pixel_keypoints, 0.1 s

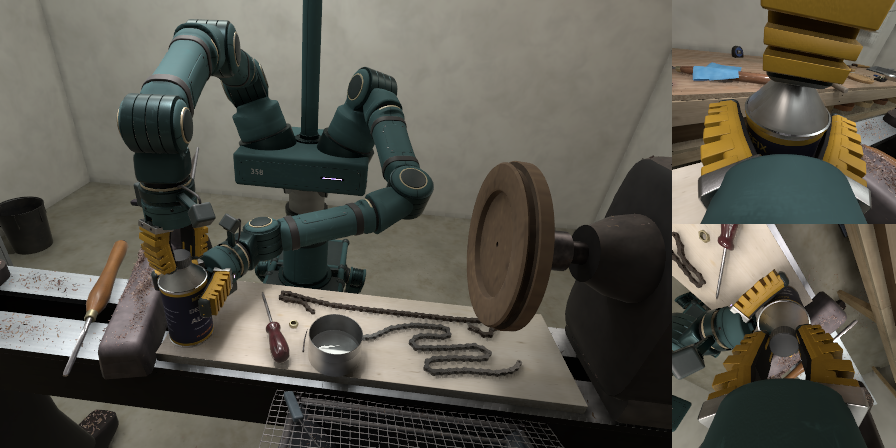R -232 46 578, -6 86 50, -55 39 -74, 27. L -241 108 604, -52 40 -75, -85 -30 42, 76. Camera 517, 6 -86 -50

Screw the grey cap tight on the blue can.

R332440504365533522322568483 L399548500324584501368621499
